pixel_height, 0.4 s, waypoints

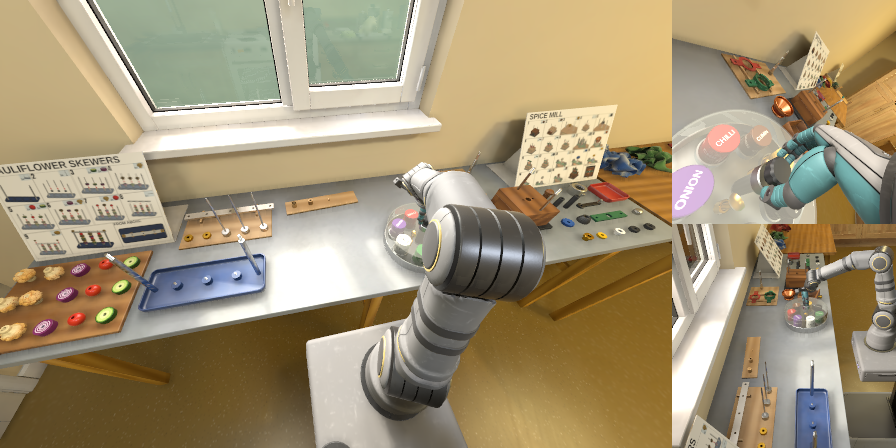R 283 509 463, 0 100 -1, 91 1 40, 39, tips 12 13 105, 18 65 106, 4 65 105. Base. Camera 634, 0 75 66, 100 0 0

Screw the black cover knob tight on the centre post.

R427218126501421500499t500501500i500501500m500500500 B500500500
